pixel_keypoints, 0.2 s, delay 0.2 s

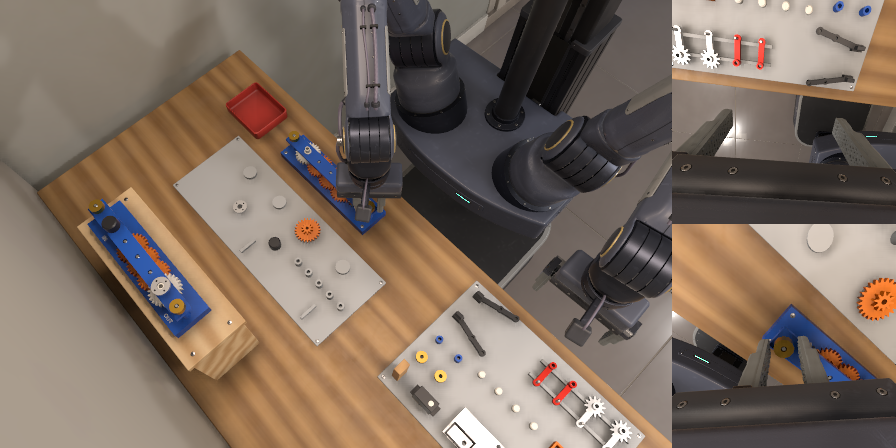R 62 -36 1021, 6 41 91, -100 -2 7, 30. L 360 130 823, 5 40 91, -70 -64 32, 110. Base. Camera 990, -4 -40 -91

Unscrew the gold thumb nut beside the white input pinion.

R532424500540485493524457507 L766591500699584500771671500
